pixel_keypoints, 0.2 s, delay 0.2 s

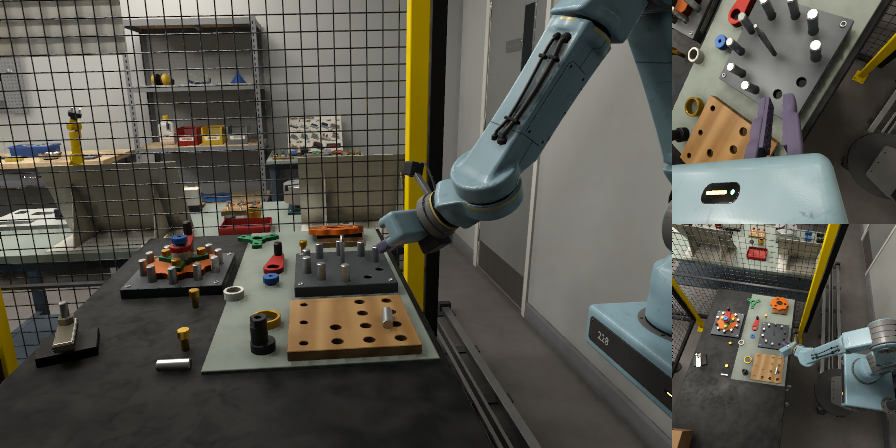R 90 33 779, -58 45 68, 73 -8 68, 12. Base. Camera 318, -3 -96 -27

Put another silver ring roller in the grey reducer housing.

R602455465548533462566532462
